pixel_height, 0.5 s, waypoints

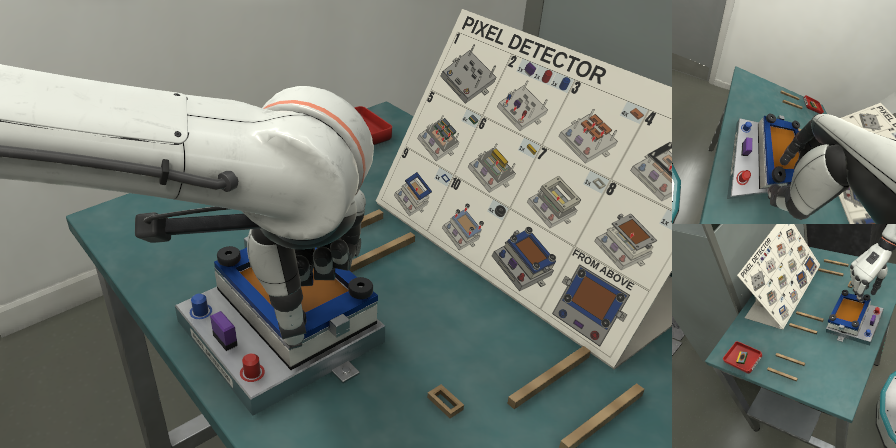R -55 510 548, 2 100 0, -8 0 100, 22, tips 21 36 176, 21 97 178, 9 61 106, -14 57 94, -30 56 84. Base. Camera 611, -1 59 81, 100 2 0

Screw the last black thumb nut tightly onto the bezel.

R292311097499449502499t500500500i500500500m500500500r500500500l501500499 B500500500
